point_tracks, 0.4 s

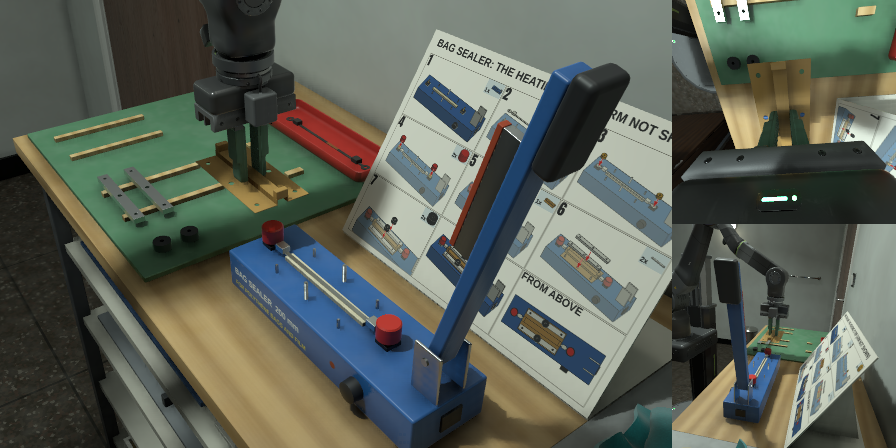R -107 -70 888, -2 83 56, 80 -32 51, 15. Base. Camera 571, 1 -83 -55
0: (243.5, 75.7, 0.821)
1: (236.3, 170.9, 0.879)
2: (260.8, 162.8, 0.897)
base: (0.000, 0.000, 0.000)

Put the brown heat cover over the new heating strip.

0: (290.4, 106.1, 0.754)
1: (285.2, 205.2, 0.815)
2: (299.7, 199.8, 0.825)
